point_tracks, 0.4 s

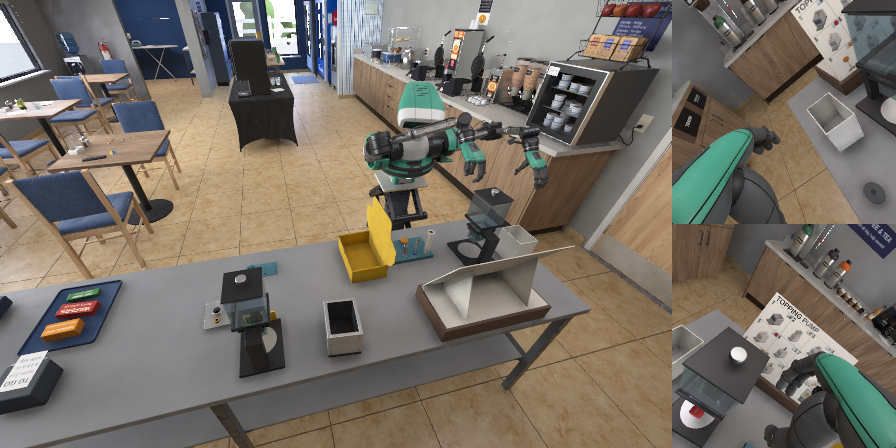R 554 -195 1147, 4 80 61, 29 57 -77, 42, tips 15 18 125, 24 75 126, 7 75 125, -10 40 66, -22 39 59. L 909 -208 1343, 1 79 62, -22 -60 77, 96, tips 15 22 118, 21 -114 119, 4 -115 120, -13 -116 116, -28 -113 96. Base. Camera 963, -1 -79 -61
0: (478.4, 147.2, 1.074)
1: (465.6, 172.0, 1.171)
2: (475.7, 178.7, 1.123)
3: (0.015, 0.018, 0.125)
4: (0.024, 0.075, 0.126)
5: (0.007, 0.075, 0.125)
6: (-0.010, 0.040, 0.066)
7: (-0.022, 0.039, 0.059)
10: (535.8, 156.2, 1.269)
11: (516.2, 174.0, 1.388)
12: (534.1, 185.7, 1.299)
13: (0.015, 0.022, 0.118)
14: (0.021, -0.114, 0.119)
15: (0.004, -0.115, 0.120)
16: (-0.013, -0.116, 0.116)
17: (-0.028, -0.113, 0.096)
base: (0.000, 0.000, 0.000)

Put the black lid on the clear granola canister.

0: (467.3, 145.0, 1.085)
1: (455.2, 169.6, 1.182)
2: (464.7, 176.3, 1.135)
7: (-0.022, 0.039, 0.060)
10: (535.8, 156.2, 1.270)
11: (516.2, 174.0, 1.388)
12: (534.2, 185.6, 1.299)
13: (0.015, 0.022, 0.117)
14: (0.021, -0.115, 0.119)
16: (-0.013, -0.116, 0.117)
17: (-0.028, -0.112, 0.096)
